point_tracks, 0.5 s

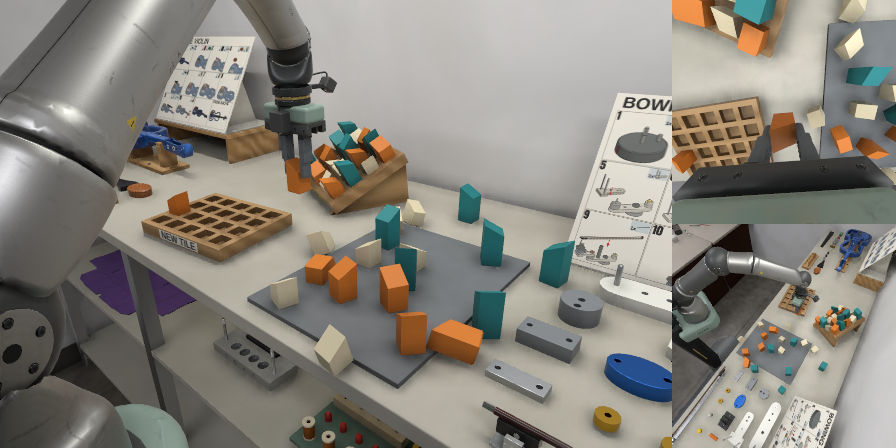R -71 -103 879, 4 91 40, 76 24 -61, 31. Base. Camera 406, -4 -91 -41
0: (292.0, 103.1, 0.831)
1: (287.5, 166.0, 0.895)
2: (306.7, 170.4, 0.863)
base: (0.000, 0.000, 0.000)

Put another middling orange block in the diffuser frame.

0: (259.9, 108.3, 0.887)
1: (259.0, 167.5, 0.948)
2: (273.7, 170.6, 0.925)
